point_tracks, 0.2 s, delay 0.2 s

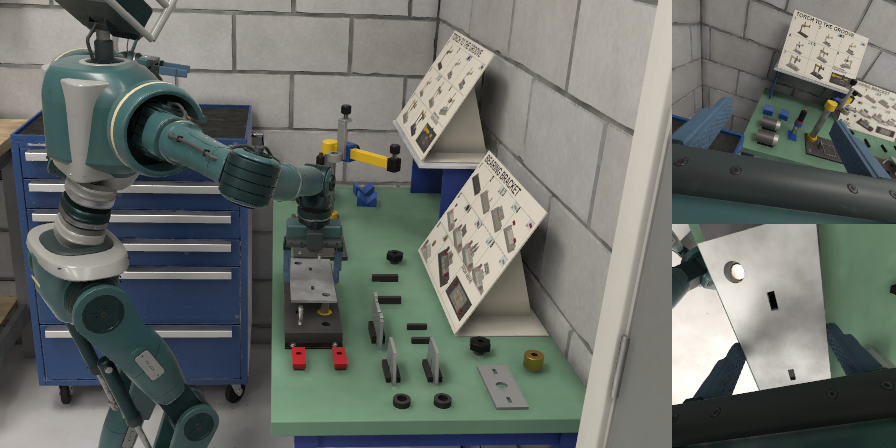R -50 108 1590, -5 93 36, 99 2 10, 90. L -418 -421 2117, 98 11 16, 12 29 -95, 110. Base. Camera 750, 4 -93 -36
0: (313.3, 221.0, 1.547)
1: (284.2, 274.8, 1.584)
2: (337.0, 275.4, 1.595)
10: (138.9, 63.8, 2.098)
11: (181.7, 72.6, 2.056)
12: (184.8, 67.9, 2.179)
base: (0.000, 0.000, 0.000)

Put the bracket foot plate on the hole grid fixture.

0: (312.6, 223.4, 1.551)
1: (286.3, 277.4, 1.587)
2: (334.3, 277.7, 1.598)
10: (138.7, 63.9, 2.098)
11: (181.5, 72.6, 2.056)
12: (184.6, 67.9, 2.179)
